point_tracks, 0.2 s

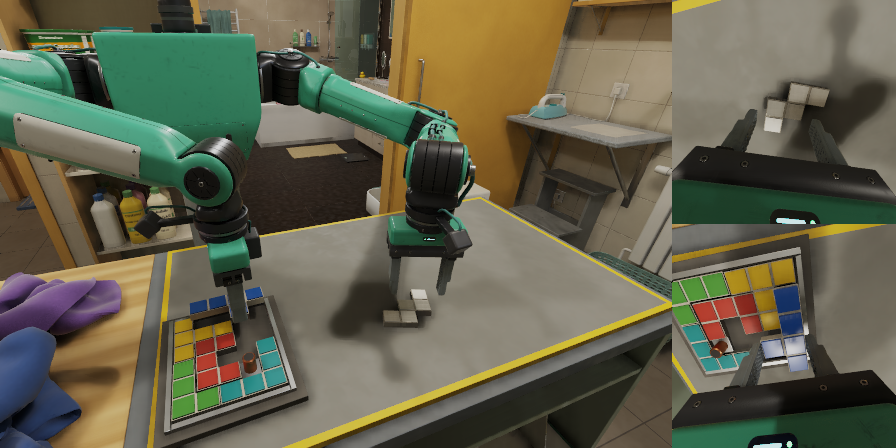R -153 117 520, 0 87 49, -37 -45 81, 54. L 136 103 566, -1 87 49, -100 -2 2, 68. Camera 427, 1 -88 -48
0: (223.3, 231.6, 0.462)
1: (238.9, 315.0, 0.490)
2: (232.4, 284.3, 0.550)
10: (426.2, 222.0, 0.508)
11: (390.1, 284.2, 0.567)
12: (442.9, 285.3, 0.565)

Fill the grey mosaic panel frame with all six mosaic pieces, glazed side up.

0: (224.4, 237.6, 0.467)
1: (239.3, 317.5, 0.500)
2: (233.7, 290.8, 0.552)
10: (426.3, 222.1, 0.508)
11: (390.1, 284.3, 0.567)
12: (442.9, 285.3, 0.565)
